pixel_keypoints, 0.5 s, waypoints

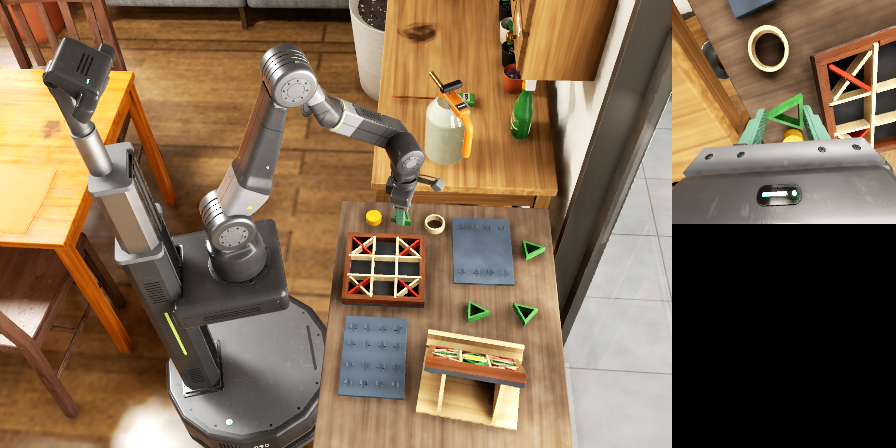R 178 -33 1862, 6 60 80, -32 77 -56, 52. Base. Camera 2343, -6 -60 -79

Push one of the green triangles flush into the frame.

R568448476575482474561505480 B501500500
